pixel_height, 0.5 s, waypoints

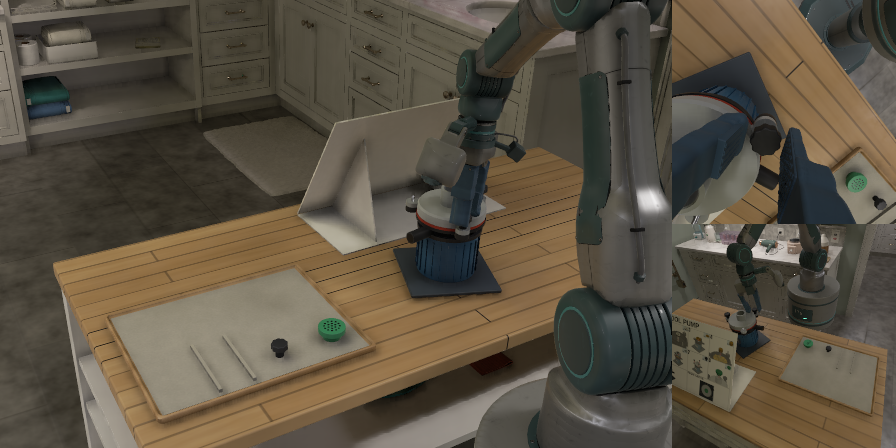R 228 638 1197, -7 99 -11, -50 -13 -86, 34. Camera 805, 1 48 88, 100 -2 0

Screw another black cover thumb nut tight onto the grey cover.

R469217165499363499500
